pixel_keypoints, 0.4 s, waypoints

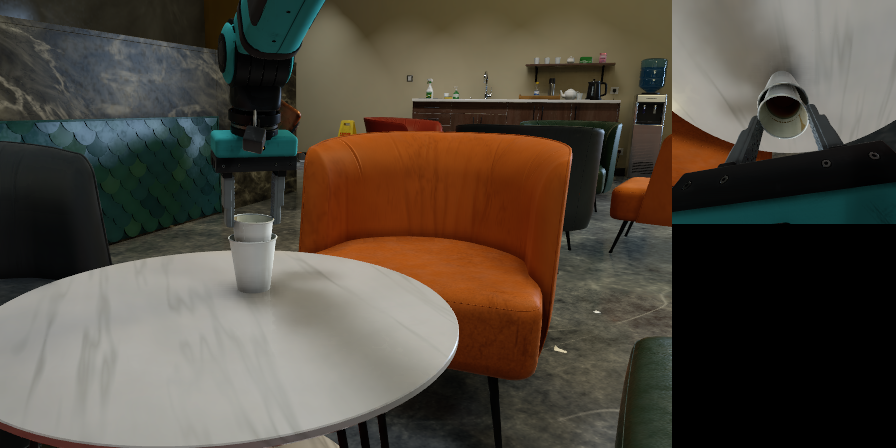R -120 -11 788, -8 93 37, -93 7 -36, 56. Camera 818, 1 -98 -21

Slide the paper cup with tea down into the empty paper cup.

R418370503441490501392495503
